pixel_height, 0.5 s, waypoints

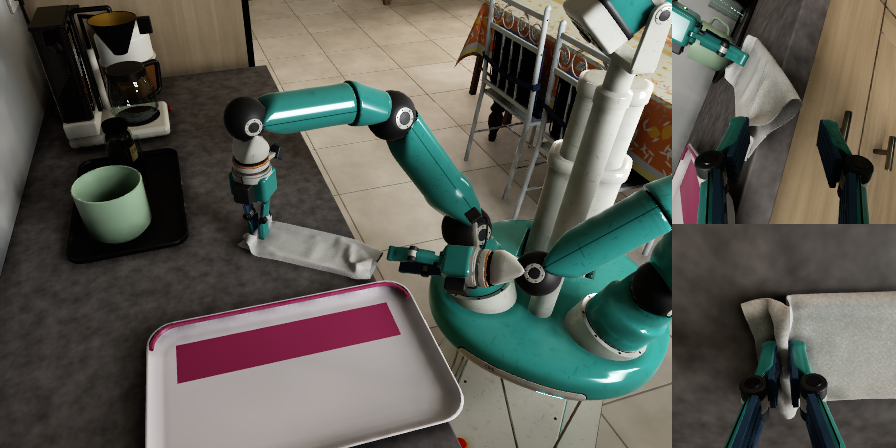R -152 642 787, -1 100 0, 94 1 -33, 7. L 112 652 708, -88 25 41, 42 82 38, 54. Camera 659, 0 63 78, 100 1 0

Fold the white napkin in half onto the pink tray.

R258230013501500500499 L380255003476507513500
